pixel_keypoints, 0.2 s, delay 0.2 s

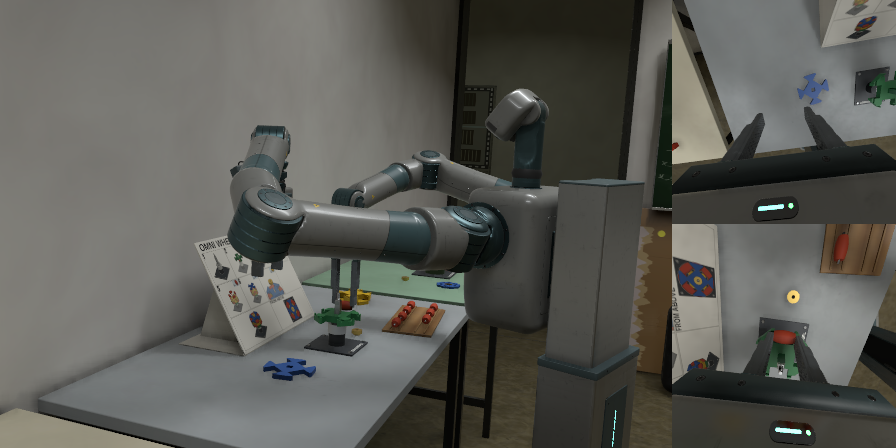R 22 200 1753, -4 99 13, 92 9 -37, 39. L -143 90 1394, -4 99 13, 38 -11 92, 75. Base. Camera 540, 4 -99 -13

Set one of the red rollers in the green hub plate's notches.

R509552501503617497511619505 L433478500 B500500500
